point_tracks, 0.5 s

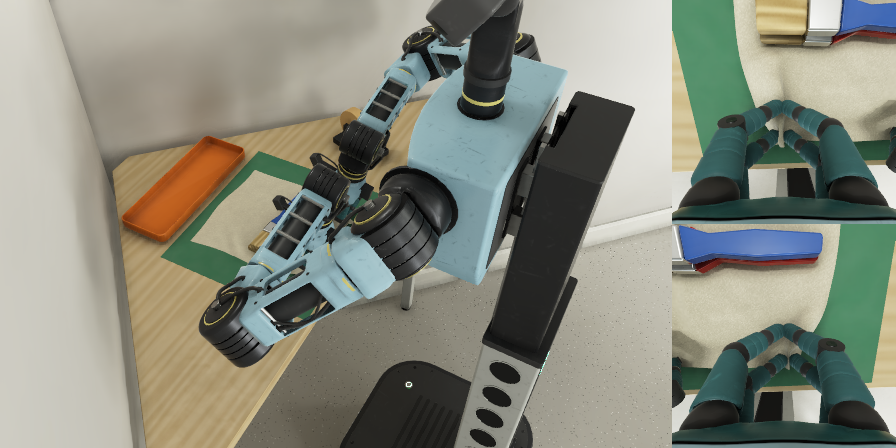R 3 -23 1428, -20 59 78, 50 -63 60, 0, tips 19 -6 132, 19 5 133, -19 13 129, -19 -3 128. L -63 65 1343, -21 58 79, 50 -63 60, 0, tips 19 4 131, 19 -8 132, -19 -12 129, -19 6 129. Base. Camera 1884, 0 -69 -72
0: (348.9, 176.0, 1.334)
1: (334.2, 215.2, 1.422)
2: (338.9, 209.4, 1.434)
3: (0.019, -0.006, 0.132)
4: (0.019, 0.005, 0.133)
5: (-0.019, 0.013, 0.129)
6: (-0.019, -0.003, 0.128)
10: (314.4, 220.6, 1.248)
11: (306.1, 252.4, 1.348)
12: (300.8, 259.0, 1.337)
13: (0.019, 0.004, 0.131)
14: (0.019, -0.008, 0.132)
15: (-0.019, -0.012, 0.129)
16: (-0.019, 0.006, 0.129)
base: (0.000, 0.000, 0.000)

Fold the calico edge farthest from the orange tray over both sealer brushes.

0: (342.5, 166.6, 1.325)
1: (328.1, 206.5, 1.413)
2: (332.8, 200.8, 1.425)
3: (0.019, 0.002, 0.129)
4: (0.019, -0.008, 0.126)
5: (-0.019, 0.012, 0.129)
6: (-0.019, -0.002, 0.128)
10: (306.7, 210.4, 1.241)
11: (298.9, 243.2, 1.341)
12: (293.5, 249.7, 1.329)
13: (0.019, -0.003, 0.128)
14: (0.019, 0.002, 0.127)
15: (-0.019, -0.010, 0.128)
16: (-0.019, 0.004, 0.128)
